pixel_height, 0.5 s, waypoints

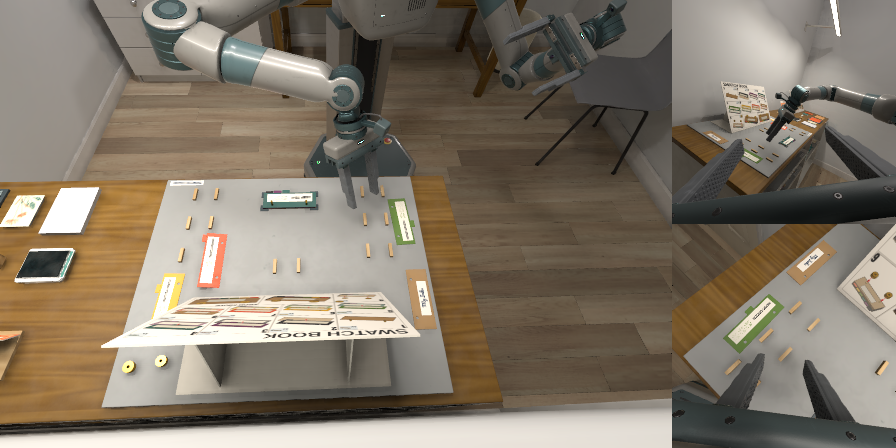R 80 634 464, 21 93 -30, -78 -2 -62, 61. L 450 438 704, -88 7 -47, -46 -39 80, 128. Base. Camera 722, 2 86 52, 100 -2 0

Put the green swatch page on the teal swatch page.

R405214059485566492500 L525063284500500500500 B500500500
